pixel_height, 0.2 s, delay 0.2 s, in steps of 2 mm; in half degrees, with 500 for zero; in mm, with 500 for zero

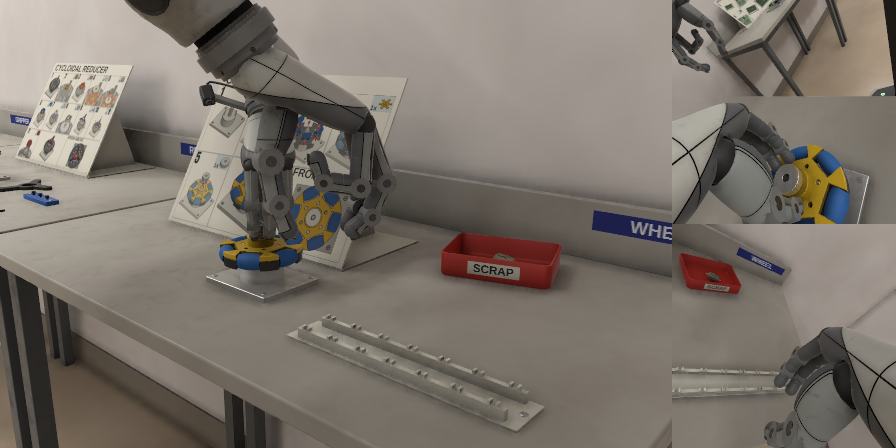R -14 145 541, 0 100 0, 98 0 21, 38, tips 14 23 134, 25 78 136, 7 78 135, -11 44 71. L -101 230 842, -1 100 1, -14 -1 99, 37, tips 14 -24 134, 26 -77 136, 7 -77 136, -11 -43 71. Camera 1114, 0 26 96, 100 0 0

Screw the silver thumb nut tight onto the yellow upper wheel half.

R319220484500500500501t500499500i500500500m500500500r500500500 L261222442500460498501t500501500i500500500m500500500r500500499
